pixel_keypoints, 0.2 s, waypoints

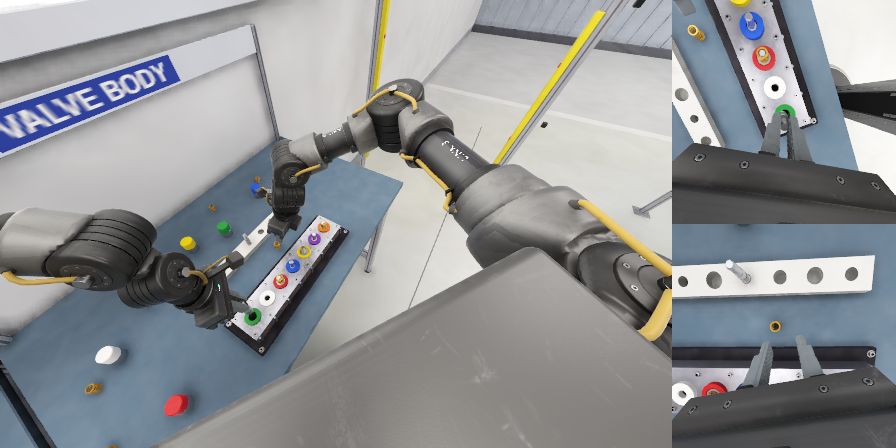R -168 30 705, -26 51 82, 34 -75 57, 33. L -218 185 517, 25 48 84, 44 72 -54, 10. Base. Camera 658, 0 -60 -80

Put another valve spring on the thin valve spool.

R443490520437530517445510517 L368607506407630510405618499 B500500500
